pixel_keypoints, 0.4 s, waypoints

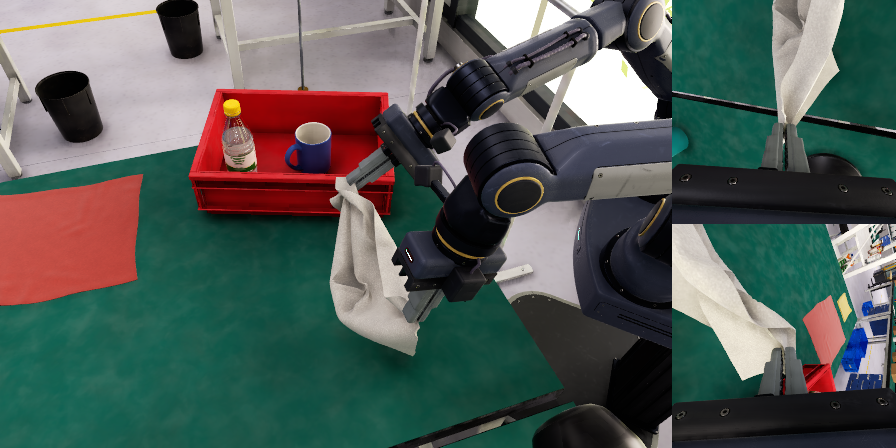R 32 -70 802, -78 57 27, -62 -65 -44, 3. L 98 106 619, -27 70 66, 91 -2 41, 2. Camera 791, 1 -67 -75

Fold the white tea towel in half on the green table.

R568355500506426490498408482 L609522470572624471553623470
